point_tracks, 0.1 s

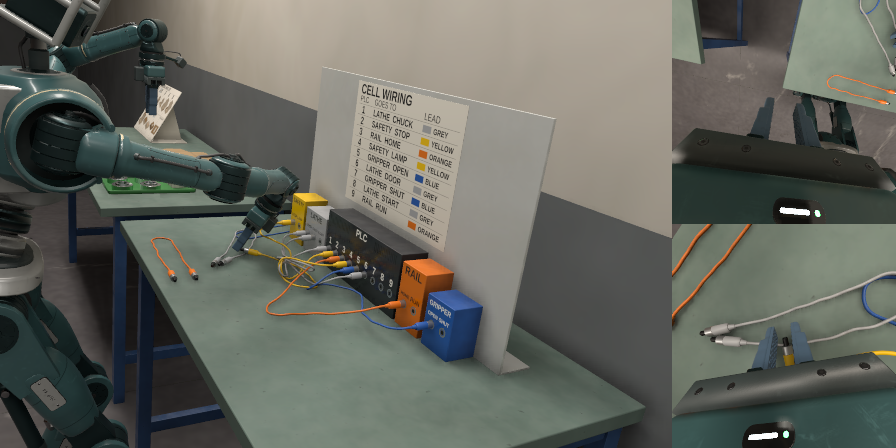R -250 52 1595, -58 75 31, 14 -28 95, 20. L -509 -315 1699, -11 95 29, 47 31 -83, 28. Base. Camera 572, 11 -95 -29
0: (263.8, 207.9, 1.558)
1: (236.1, 245.6, 1.576)
2: (240.7, 240.8, 1.614)
10: (151.2, 64.1, 1.664)
11: (152.1, 110.1, 1.679)
12: (148.3, 107.4, 1.719)
base: (0.000, 0.000, 0.000)

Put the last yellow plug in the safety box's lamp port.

0: (263.6, 211.8, 1.560)
1: (236.0, 249.4, 1.578)
2: (240.6, 244.5, 1.616)
10: (151.1, 64.0, 1.664)
11: (152.0, 110.1, 1.679)
12: (148.2, 107.3, 1.719)
